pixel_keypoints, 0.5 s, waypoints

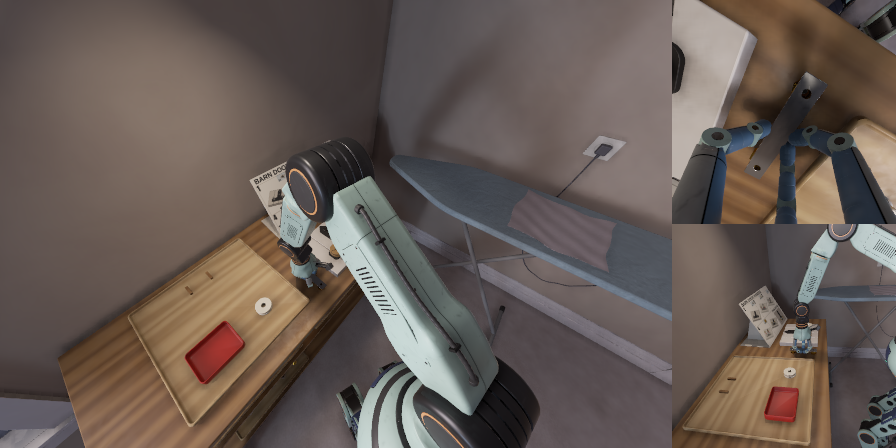R -101 198 841, 7 59 80, -66 63 -41, 17, tips 0 -25 146, 8 10 142, -8 10 142. Base. Camera 790, 0 -66 -75

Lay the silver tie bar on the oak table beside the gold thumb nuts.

R466556504475575500471581508t500517492i494491496m505492496 B500500500
